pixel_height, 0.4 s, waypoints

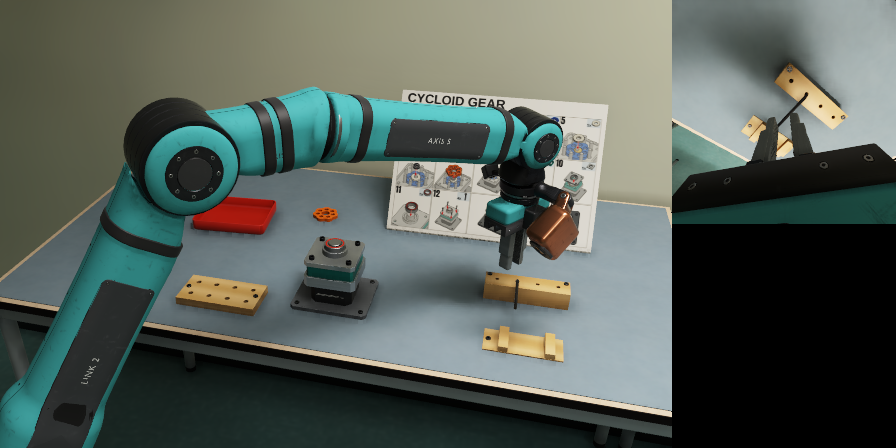R 298 643 1012, 0 100 0, 79 0 61, 18. Camera 749, 0 49 87, 100 1 0

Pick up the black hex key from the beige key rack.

R512263096500561500500
